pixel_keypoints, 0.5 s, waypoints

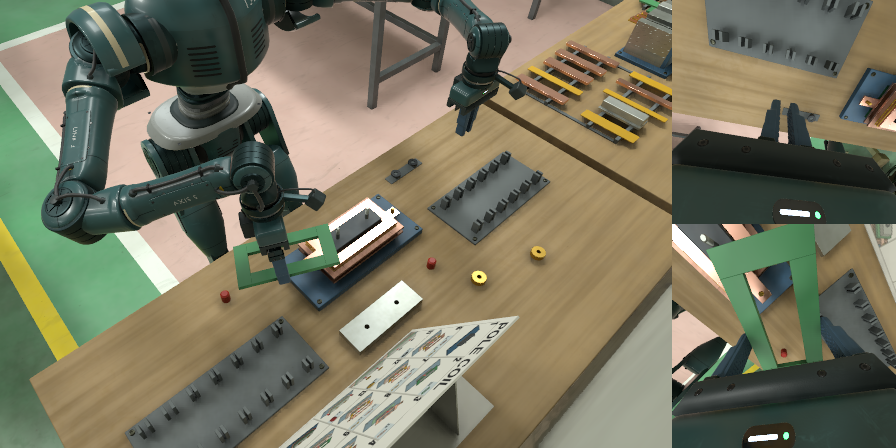R -102 55 888, 10 66 74, 24 71 -66, 93. L 282 -212 1097, -2 63 77, -74 51 -43, 12. Base. Camera 868, 1 -63 -78

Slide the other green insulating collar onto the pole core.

R509422589491465568526513600 L639286500622360500631350500
